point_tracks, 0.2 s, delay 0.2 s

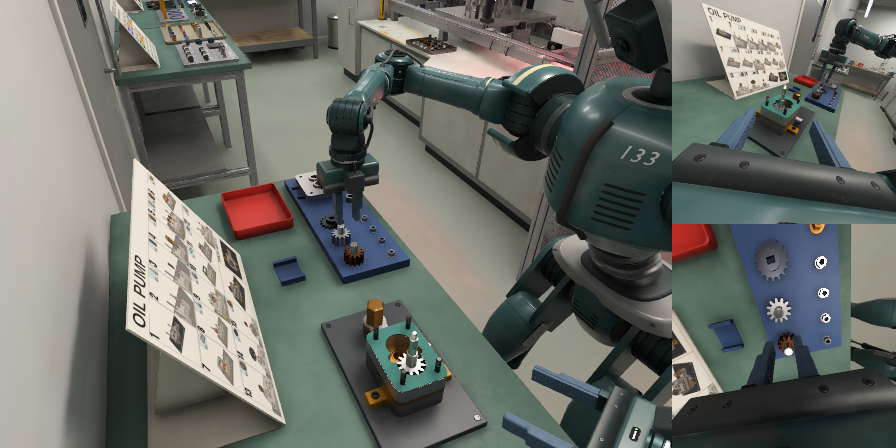R 23 -17 932, 1 82 57, 94 -21 29, 26. L 231 210 553, -74 -25 62, 66 -44 61, 75. Base. Camera 631, -2 -82 -57
0: (346.8, 161.1, 0.863)
1: (335.7, 217.0, 0.925)
2: (357.1, 212.3, 0.938)
10: (644.0, 455.0, 0.479)
11: (543.3, 373.1, 0.583)
12: (511.1, 426.3, 0.524)
base: (0.000, 0.000, 0.000)

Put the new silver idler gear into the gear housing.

0: (339.4, 159.0, 0.898)
1: (329.2, 212.6, 0.961)
2: (349.8, 208.1, 0.974)
10: (644.0, 454.7, 0.479)
11: (543.3, 373.0, 0.583)
12: (511.2, 426.2, 0.525)
